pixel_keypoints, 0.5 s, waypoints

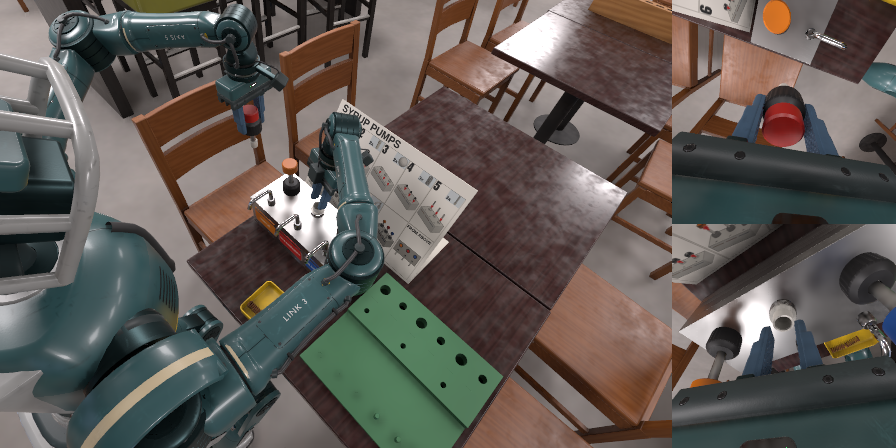R -42 -60 877, -27 64 72, 51 73 -46, 26. L -192 -230 806, -7 57 82, -62 62 -48, 44. Base. Camera 850, 7 -57 -82

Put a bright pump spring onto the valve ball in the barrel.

R496382446477428457490457447 L412279494410359498428343492 B500500500
